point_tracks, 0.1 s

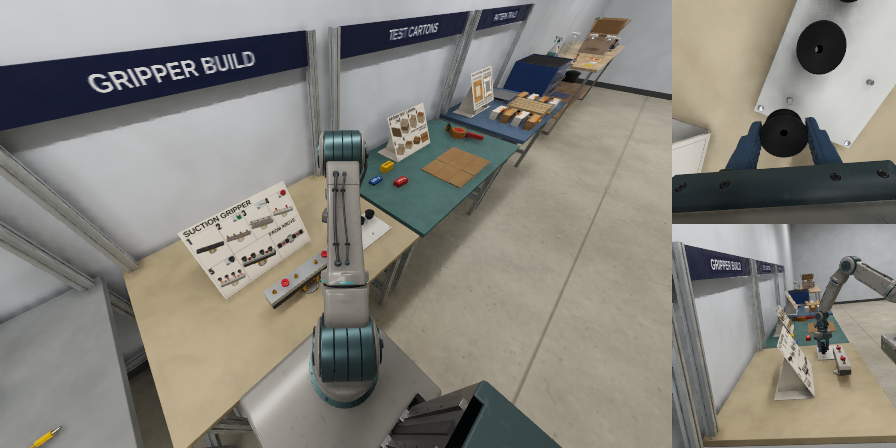R 0 39 998, 0 68 73, 95 23 -22, 46. Base. Camera 826, 0 -68 -73
0: (335.1, 212.5, 0.911)
1: (328.1, 230.1, 1.006)
2: (342.2, 233.6, 0.991)
base: (0.000, 0.000, 0.000)

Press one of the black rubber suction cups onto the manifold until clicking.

0: (326.2, 211.7, 0.868)
1: (320.5, 231.5, 0.957)
2: (333.6, 232.4, 0.954)
